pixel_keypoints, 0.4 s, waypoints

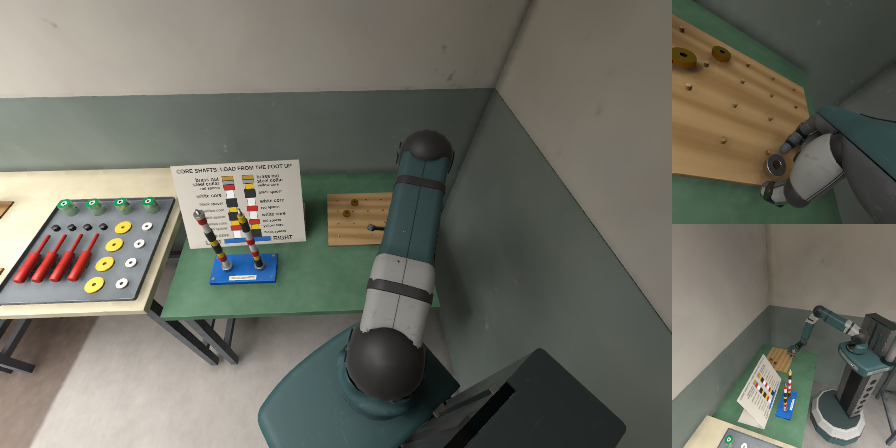R 202 45 1112, -8 59 80, 38 -72 58, 27, tips 14 17 124, 15 76 126, 6 43 74. Base. Head -36 52. Camera 1645, 0 -62 -78

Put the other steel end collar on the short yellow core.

R562487500552522503555512497t501505501i500494500m500500499 B501500500
